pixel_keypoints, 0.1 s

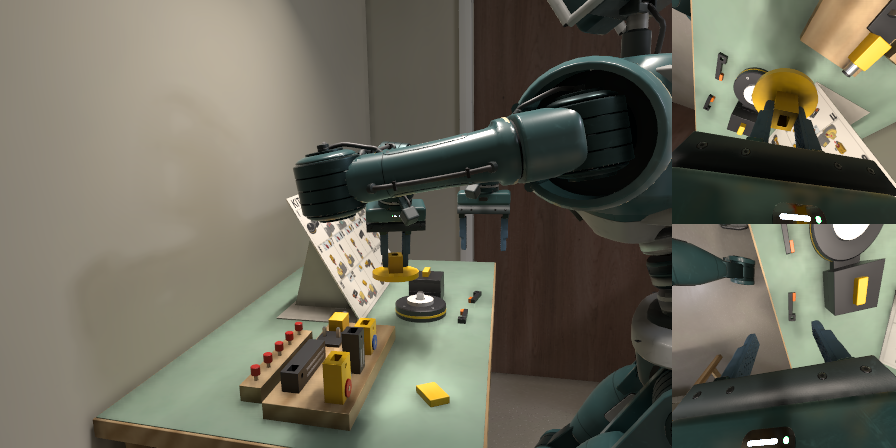R 331 46 1155, 5 98 19, -95 -2 32, 74. L 117 71 1021, 5 90 43, -100 4 4, 28. Base. Camera 1164, -5 -98 -18

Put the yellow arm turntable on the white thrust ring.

R646450500 L572475536569554535578554533
